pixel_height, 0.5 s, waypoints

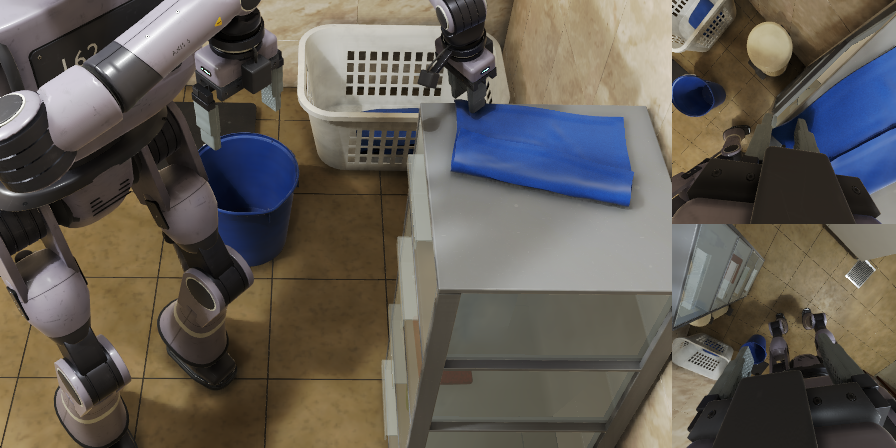R -101 818 852, 0 100 0, -70 0 -71, 94. L 251 1026 1131, 20 97 15, 58 0 -81, 34. Camera 1258, 2 77 64, 100 -3 0

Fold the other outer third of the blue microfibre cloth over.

R241117440 L466103230500500501501
